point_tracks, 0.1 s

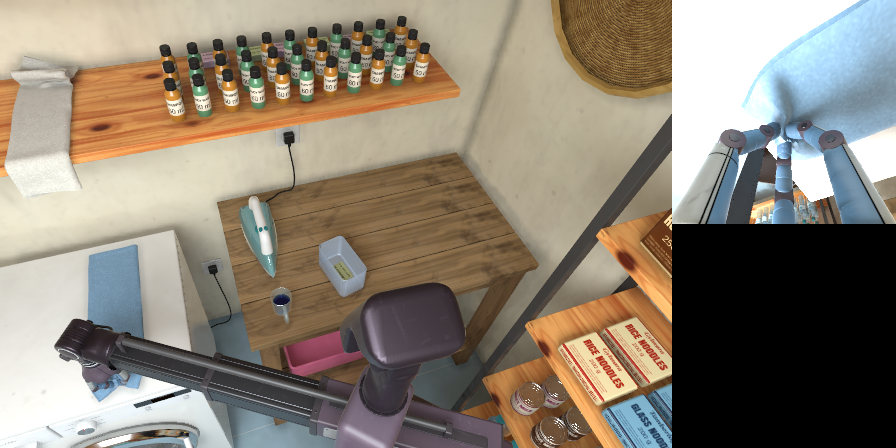R -584 413 1195, -4 63 77, 66 -57 50, 7, tips 0 -11 146, 9 5 146, -10 6 147. Camera 1250, 4 -64 -77
0: (97.7, 361.1, 1.102)
1: (109.7, 382.9, 1.188)
2: (118.7, 375.5, 1.201)
3: (0.000, -0.011, 0.146)
4: (0.009, 0.005, 0.146)
5: (-0.010, 0.006, 0.147)

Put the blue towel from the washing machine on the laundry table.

0: (94.2, 357.3, 1.085)
1: (100.2, 384.9, 1.162)
2: (122.0, 367.3, 1.193)
3: (0.000, 0.022, 0.122)
4: (-0.029, -0.016, 0.108)
5: (0.029, -0.017, 0.108)
